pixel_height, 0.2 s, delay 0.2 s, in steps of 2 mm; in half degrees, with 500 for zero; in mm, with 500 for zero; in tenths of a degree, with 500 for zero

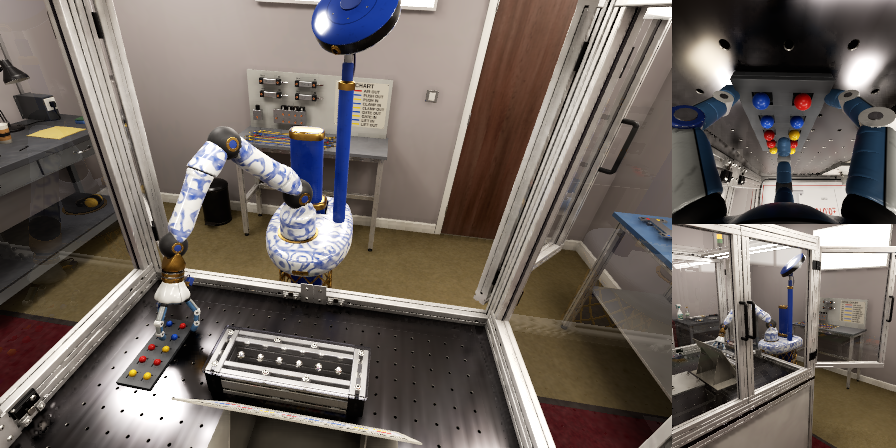R -442 805 685, -6 93 -37, 79 -19 -59, 91, tips 0 -62 146, 48 31 146, -36 21 146. Base. Camera 1682, 3 52 85, 100 -5 0

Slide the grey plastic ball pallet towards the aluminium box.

R176321439501500499486t500506501i494491500m498502500 B500500500
